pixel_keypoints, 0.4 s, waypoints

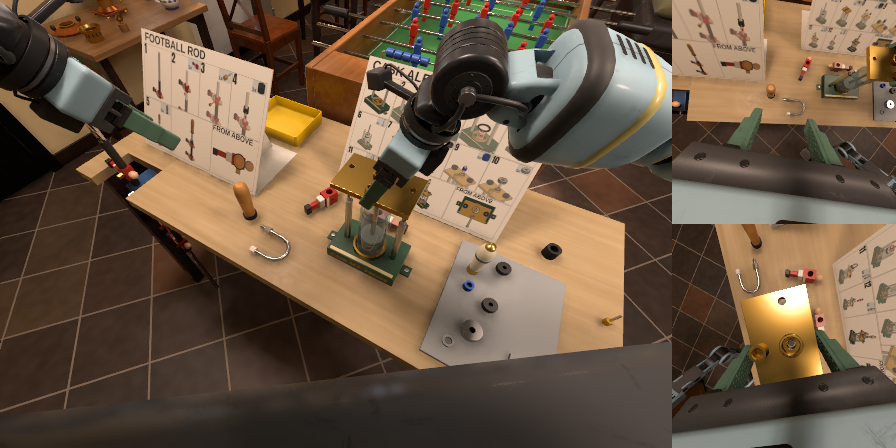R 72 -68 477, -29 41 86, 50 -70 51, 84. L -250 -130 409, 32 20 93, 77 51 -37, 60. Base. Camera 580, 0 -59 -81

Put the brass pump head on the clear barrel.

R583367515530469517554414506 L213271499 B500500500
